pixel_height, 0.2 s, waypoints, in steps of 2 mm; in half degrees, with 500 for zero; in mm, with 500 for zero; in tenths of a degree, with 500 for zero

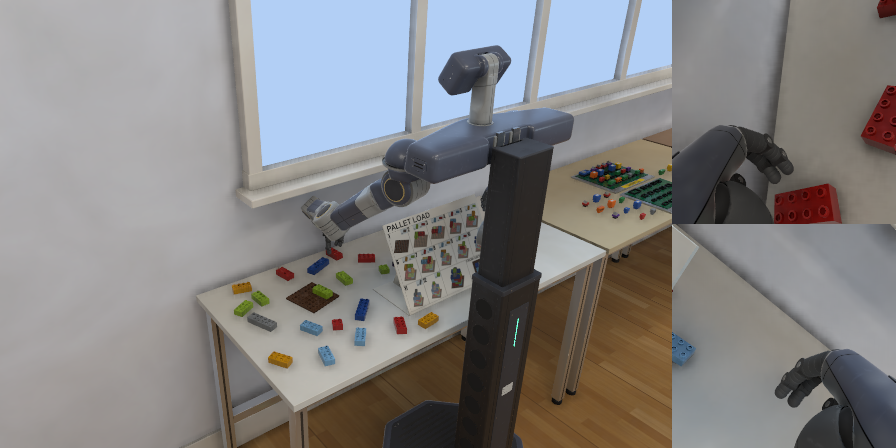R 578 974 2003, 0 100 0, -58 0 81, 52, tips 14 14 124, 24 81 125, 6 80 125, -10 40 66, -21 39 59. L -19 1098 1959, 0 100 0, -48 0 -88, 52, tips 15 -13 124, 24 -80 125, 7 -80 125, -10 -40 66, -21 -39 60. Base. Camera 1917, 0 46 89, 100 1 0

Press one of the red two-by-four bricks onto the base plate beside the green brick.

R492210472500500500501t500500500i500500500m500500500r500500500l500500500 L333250401500500500490t500495500i500505500m500505500r500500500l500500500 B500500500
